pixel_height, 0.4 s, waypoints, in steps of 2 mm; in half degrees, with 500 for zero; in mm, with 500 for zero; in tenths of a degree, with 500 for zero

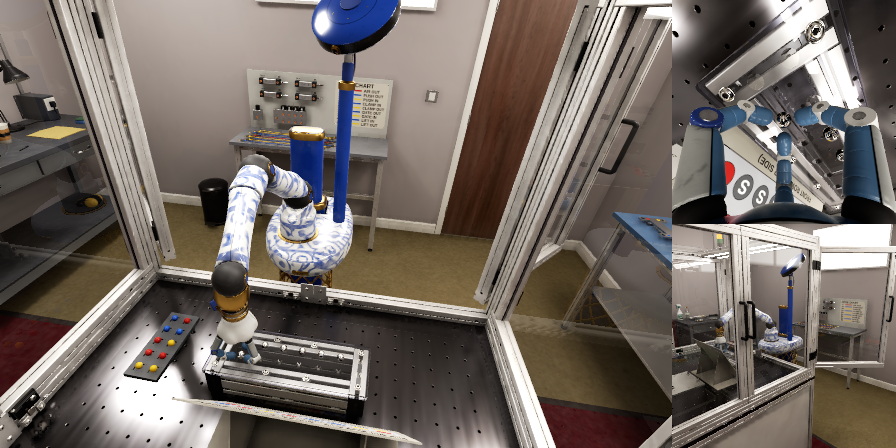R -201 739 553, 0 100 0, 94 0 33, 27, tips 0 -22 132, 18 11 132, -18 11 132. Base. Camera 1682, 3 52 85, 100 -5 0

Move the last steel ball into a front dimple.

R241355469500500500498t500503500i498499500m502499500 B500500501
